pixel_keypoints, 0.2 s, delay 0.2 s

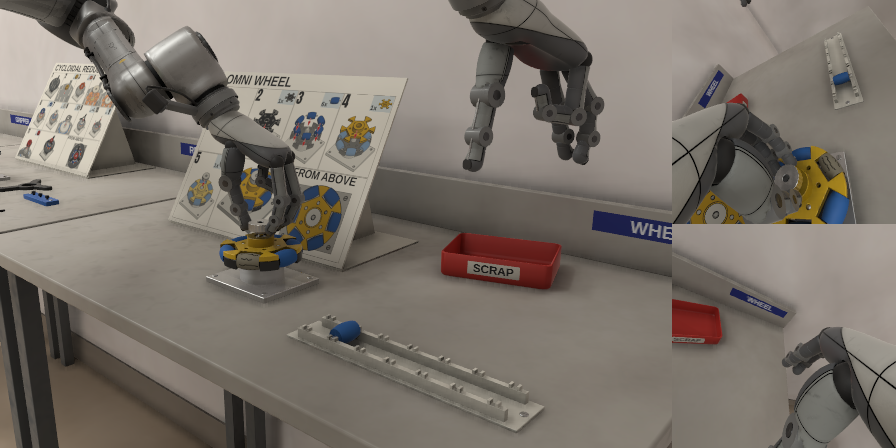R 176 -68 617, 0 96 26, 91 -11 39, 104, tips 9 -10 133, 26 112 135, 7 113 135, -11 43 71. L -101 -3 873, 0 97 26, -96 -7 28, 23, tips 15 -30 134, 27 -70 135, 6 -70 135, -12 -47 60. Camera 1114, 0 -96 -26

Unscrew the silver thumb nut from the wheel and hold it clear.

R695192501t500500500i500500500r499500501 L421362500412491511436501490t500501500i500498500m500498500r500500500
